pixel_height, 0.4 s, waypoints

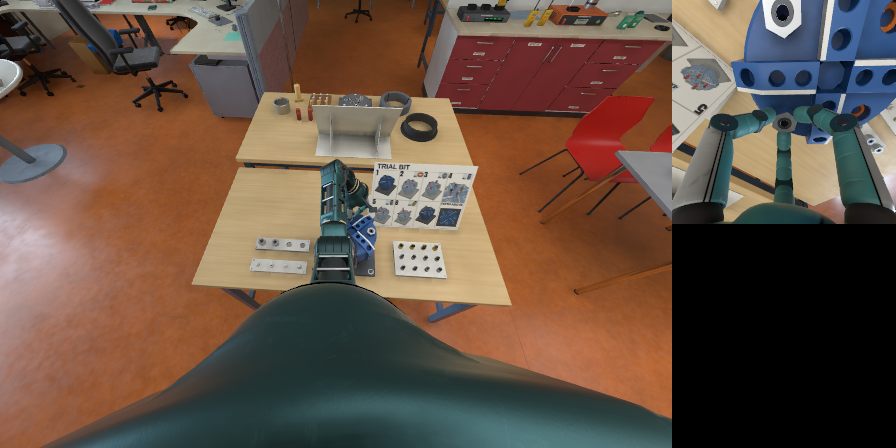R 64 720 495, 0 100 0, -98 0 -18, 25, tips 0 -20 152, 19 11 152, -17 10 152. Camera 917, 0 85 53, 100 0 0

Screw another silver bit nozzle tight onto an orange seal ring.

R352212198500534500485t500515493i482489490m517489490
